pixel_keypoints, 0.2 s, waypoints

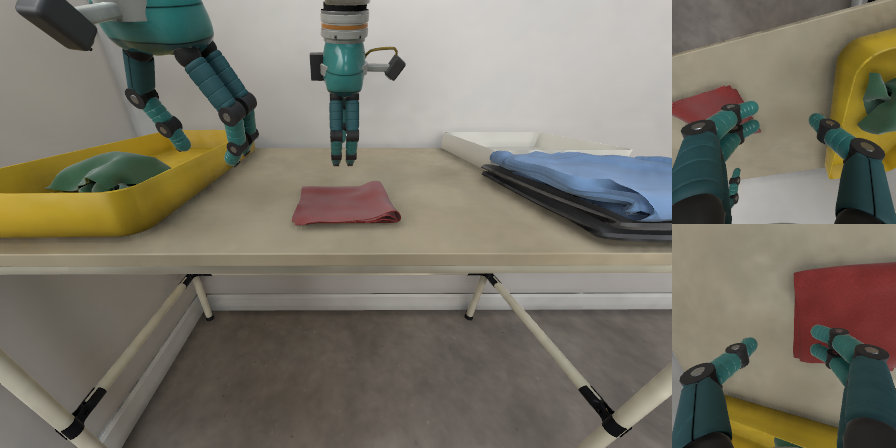R 11 -136 414, 0 70 72, 3 72 -70, 59, tips 0 -39 145, 12 37 147, -12 38 146. L -146 -92 270, 0 67 75, -97 -19 17, 55, tips 0 37 146, 12 -36 147, -12 -36 147. Base. Head 0 29. Camera 157, 0 -88 -48

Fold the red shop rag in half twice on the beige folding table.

R508262489505367496507403486t500500500i500500500m500500500 L301163486342368510397391481t500500500i500500500m500500500 E500500
